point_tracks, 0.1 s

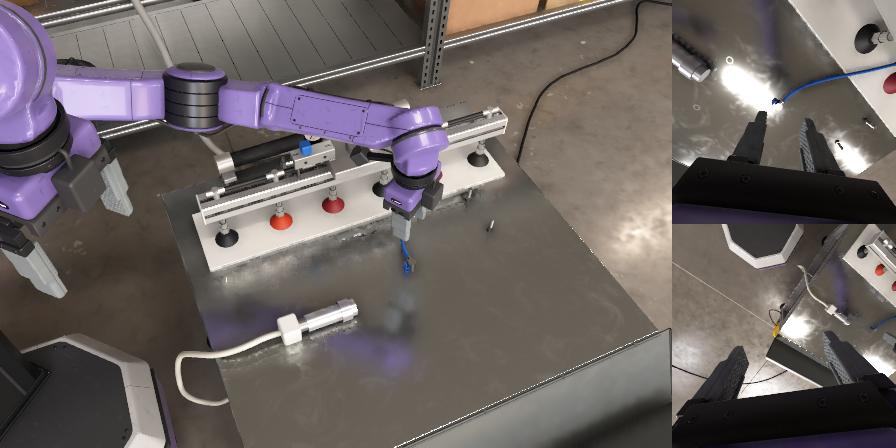R -241 16 590, 1 62 78, 39 -72 57, 94. L 123 -4 1036, 5 58 81, 57 -68 45, 42. Camera 1535, -1 -62 -79
0: (33.1, 150.2, 0.496)
1: (43.5, 286.1, 0.558)
2: (118.3, 197.7, 0.623)
10: (412.3, 174.5, 0.938)
11: (417.7, 207.9, 1.050)
12: (398.6, 233.2, 1.022)

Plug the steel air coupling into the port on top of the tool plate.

0: (33.2, 150.2, 0.496)
1: (43.6, 286.1, 0.558)
2: (118.4, 197.7, 0.623)
10: (410.3, 187.4, 0.951)
11: (424.0, 221.2, 1.058)
12: (396.2, 240.9, 1.040)
